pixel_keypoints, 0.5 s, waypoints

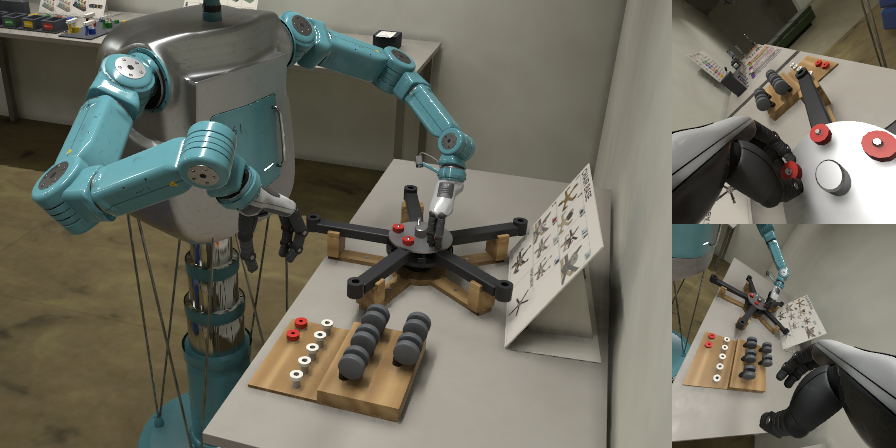R -100 50 1151, -2 89 46, 77 -27 57, 46, tips 15 16 125, 23 77 125, 6 77 126. L 233 35 1765, -2 89 46, 25 -44 86, 19, tips 16 -28 124, 24 -62 125, 6 -62 125. Base. Camera 941, 2 -89 -46

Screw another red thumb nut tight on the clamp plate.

R432440500t500500500i500500500 L602451500601519494595524505t502473490i497514496m500512495
